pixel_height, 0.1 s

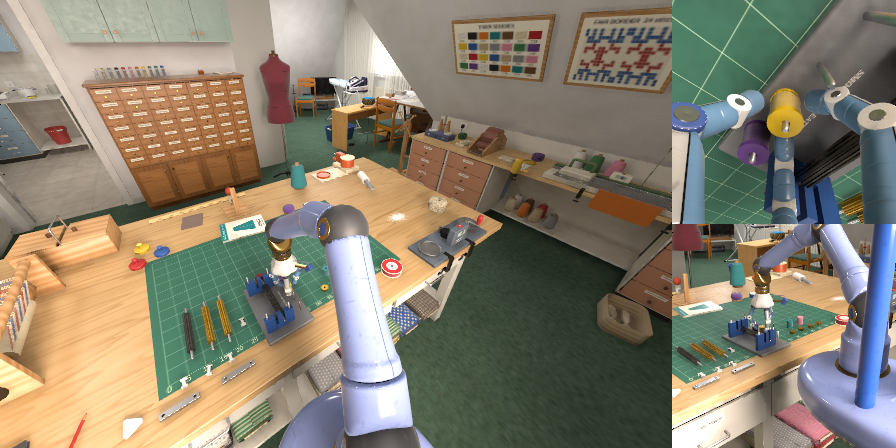R -172 702 577, 0 100 0, -72 0 -70, 38, tips 0 -27 146, 23 14 146, -23 14 146. Camera 750, 0 60 80, 100 0 0

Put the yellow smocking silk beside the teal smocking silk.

R287284048500500500495t500505500i496497500m505497500
